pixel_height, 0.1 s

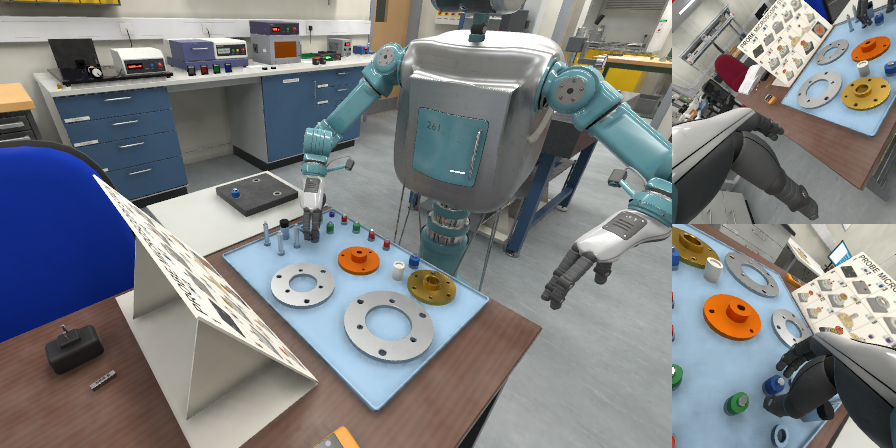R -41 477 724, 0 100 0, -18 0 -98, 39, tips 15 20 125, 24 74 126, 7 74 125. L 396 361 402, 0 100 0, 92 0 39, 96, tips 15 12 123, 21 -106 124, 4 -106 125. Base. Camera 514, 2 53 85, 100 -3 0

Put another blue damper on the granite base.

R314231031500500500501t500500500i500500500m500501500 L576286153
